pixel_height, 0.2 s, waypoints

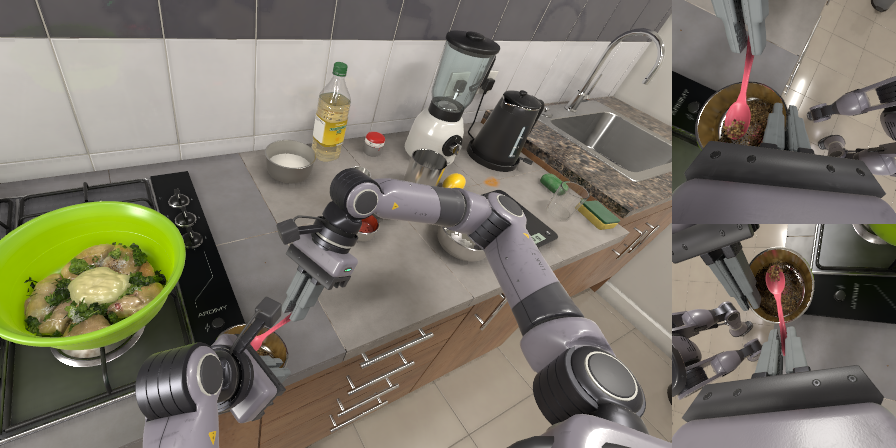R 20 507 334, -31 85 -42, -70 9 71, 11. L 2 538 242, 43 80 43, 69 2 -72, 8. Camera 624, 12 68 72, 99 -17 0

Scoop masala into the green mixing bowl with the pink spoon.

R301298124498501506489 L275371086500500500492
